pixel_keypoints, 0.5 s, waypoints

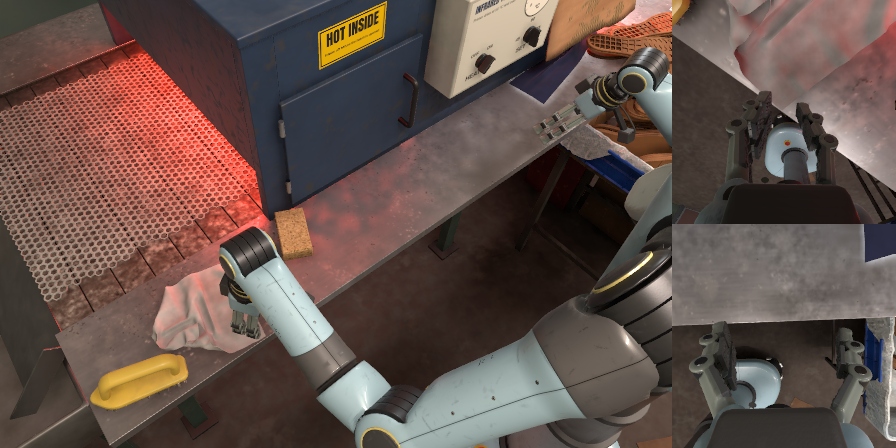R 487 -222 1176, -28 22 93, 79 -49 36, 104. L -152 176 968, -10 57 82, 27 -77 57, 29. Camera 934, 0 -59 -81

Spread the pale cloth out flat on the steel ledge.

R759313500700367500737331500 L416615534422643528414675532
